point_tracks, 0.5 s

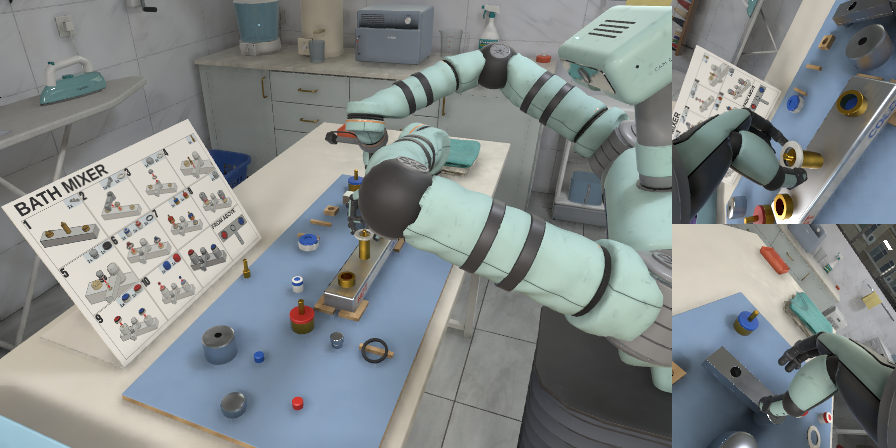R 90 -107 1163, 3 87 50, 39 -47 79, 46, tips 13 11 105, 18 69 105, 4 69 105. L 55 15 945, -7 94 33, 86 23 -46, 22, tips 13 -16 104, 13 -64 105, 5 -37 60. Base. Camera 587, -3 -87 -50
0: (374.3, 127.6, 1.103)
1: (369.0, 182.9, 1.138)
2: (378.3, 171.7, 1.189)
3: (0.013, 0.011, 0.105)
4: (0.018, 0.069, 0.105)
5: (0.004, 0.069, 0.105)
10: (370.3, 169.1, 0.905)
11: (374.1, 233.7, 0.935)
12: (354.6, 228.6, 0.954)
13: (0.013, -0.016, 0.104)
14: (0.013, -0.064, 0.105)
15: (0.005, -0.037, 0.060)
base: (0.000, 0.000, 0.000)

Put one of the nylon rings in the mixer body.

0: (374.3, 127.6, 1.103)
1: (368.9, 182.9, 1.138)
2: (378.3, 171.7, 1.190)
3: (0.013, 0.010, 0.105)
10: (370.2, 173.3, 0.910)
11: (373.2, 237.3, 0.941)
12: (355.4, 232.6, 0.958)
13: (0.013, -0.019, 0.105)
14: (0.013, -0.061, 0.105)
